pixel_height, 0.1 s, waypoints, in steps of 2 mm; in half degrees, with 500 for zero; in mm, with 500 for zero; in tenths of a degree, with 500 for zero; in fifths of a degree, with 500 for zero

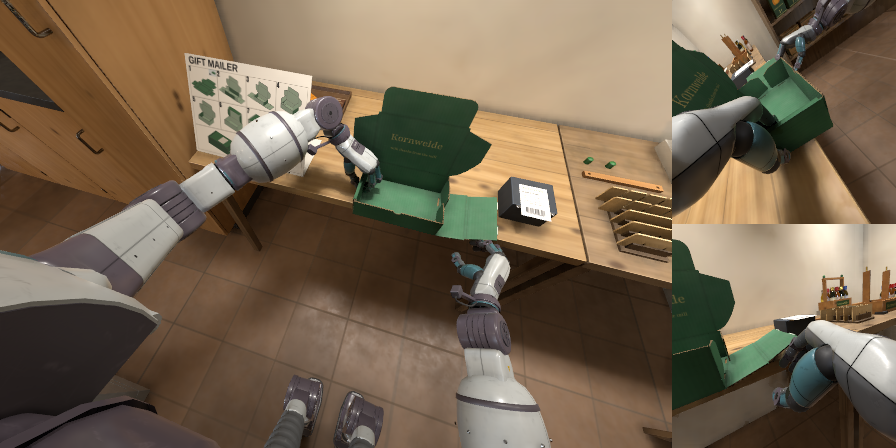R 380 661 299, -10 63 77, 83 -38 41, 39, tips 21 28 153, 30 88 154, 6 88 154. L 78 634 524, 4 100 -1, -94 5 33, 4, tips 22 -55 151, 30 -79 154, 7 -79 153. Base. Head 18 59. Camera 1436, 0 86 51, 100 0 0

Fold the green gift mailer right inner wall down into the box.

R468248394497497492501t500500500i500501500m500501500 L358186397500499501497t502479490i500512496m499507497 B500500500
